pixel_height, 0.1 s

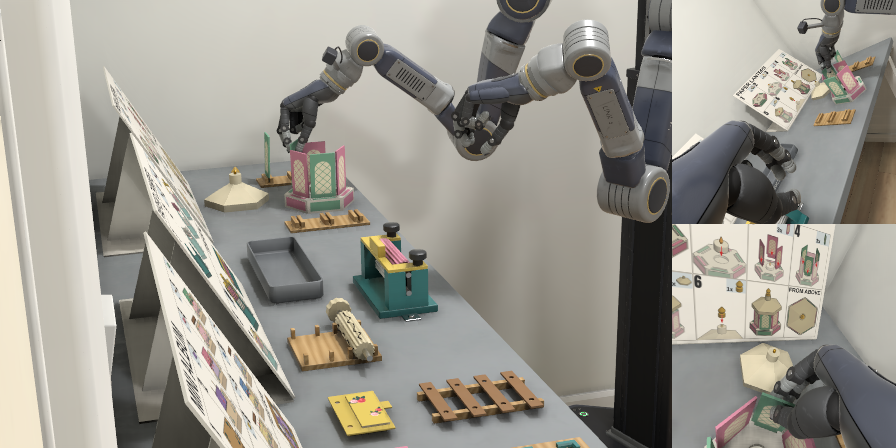R -98 516 2131, -15 95 -29, -92 -3 38, 0, tips 15 40 125, 24 53 126, 7 54 125, -10 42 58, -22 42 52. L 209 420 1721, -29 94 18, 81 34 -48, 16, tips 15 -31 125, 23 -63 126, 7 -62 125, -10 -40 66, -21 -39 59. Base. Camera 630, -1 30 95, 100 4 0

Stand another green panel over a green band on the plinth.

R295148109t502510497i498494498m500496498r500499501l500500500 L477141210500500500501t500500500i500500500m500500500r500500500l500500500 B500500500
